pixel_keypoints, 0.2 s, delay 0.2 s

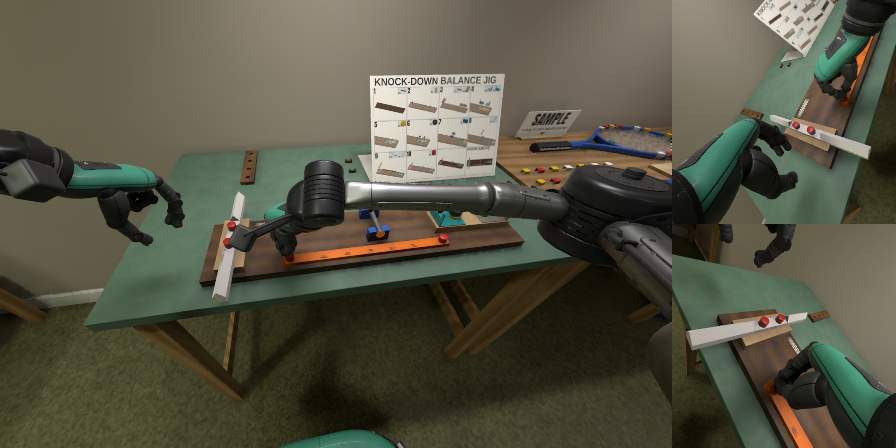R -96 52 476, -2 71 70, -63 -55 54, 0, tips 14 45 123, 22 50 125, 5 48 124, -10 43 56, -22 42 51. L -288 7 391, -3 72 70, -43 62 -66, 31, tips 15 -24 124, 24 -70 126, 6 -70 125, -10 -40 66, -21 -39 59. Base. Head -10 36. Camera 433, 2 -72 -70

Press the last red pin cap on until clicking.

R443474516454546512449537512t505525487i498485493m500488492r500500500l501499501 L278406502308521497338489505t499501500i500500500m500500500r500500499l500500500 E500500
